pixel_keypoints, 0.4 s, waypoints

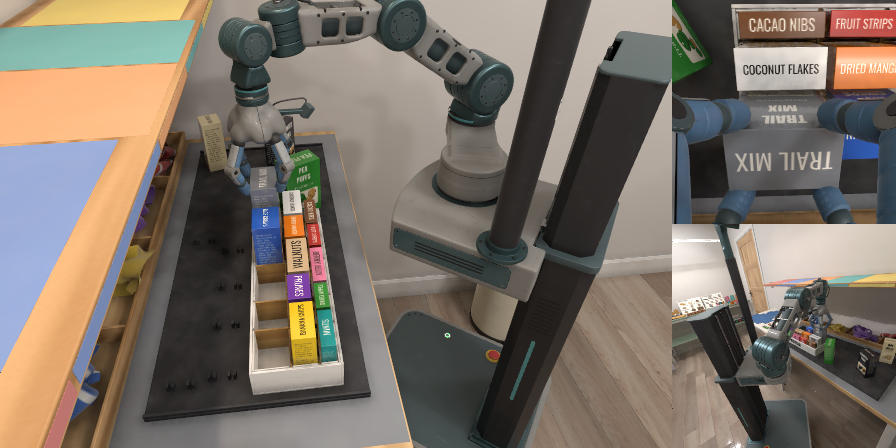R -146 -93 949, 2 81 59, -62 47 -62, 71, tips 0 -45 157, 45 0 157, 0 45 157, -45 0 157. Base. Camera 704, -1 -79 -62

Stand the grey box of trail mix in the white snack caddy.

R421371525441439518415463528t500512497i481500495m500480495r520500494 B500500500
